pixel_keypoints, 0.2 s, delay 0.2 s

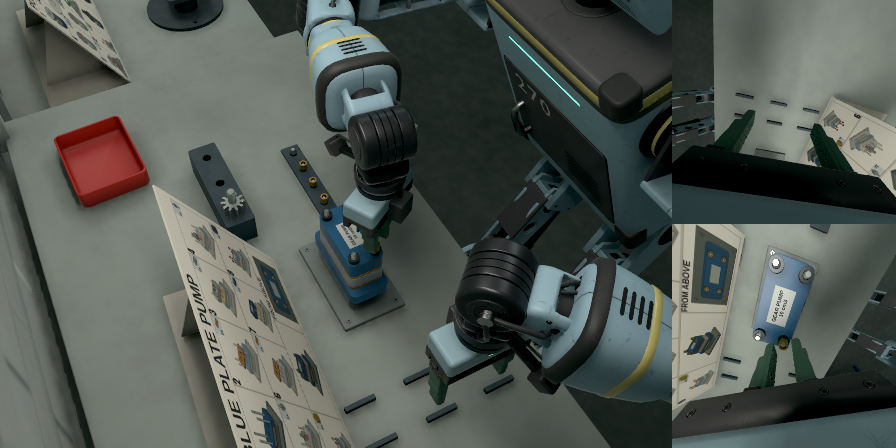R 60 19 1040, 1 61 79, 55 -67 51, 22. L 161 187 858, 2 61 79, -89 36 -26, 78. Base. Camera 992, -1 -61 -79

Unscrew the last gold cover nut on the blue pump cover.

R541447509 L645655500
